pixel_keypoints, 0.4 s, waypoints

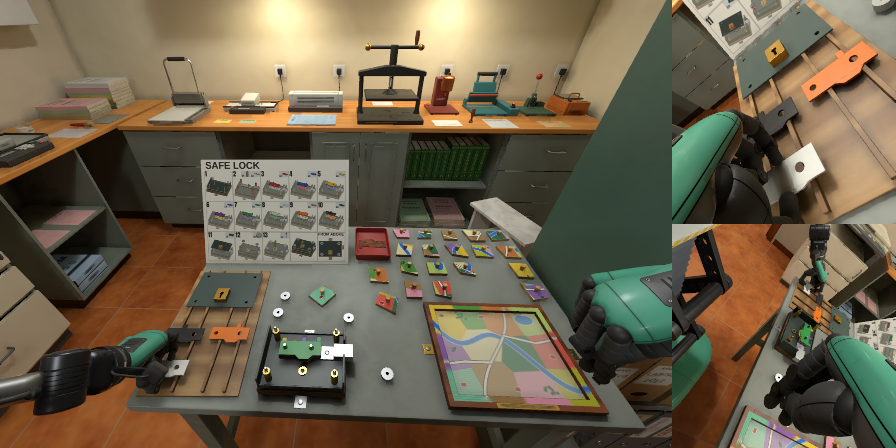R 290 157 311, 1 80 60, -100 -4 7, 0, tips 15 59 118, 24 48 125, 5 40 120, -10 42 60, -21 41 54. L -341 295 571, 1 80 61, 1 61 -80, 15, tips 17 -26 107, 17 -67 108, 6 -44 68, -10 -41 61, -22 -40 55. Base. Head 6 34. Camera 1396, -1 -80 -60

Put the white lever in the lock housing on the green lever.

R838606500t501496502i498496498m501505503r500500500l500500500 L299638435324701453329685435t500498498i501504498m500500500r500500500l500500500 B500500500
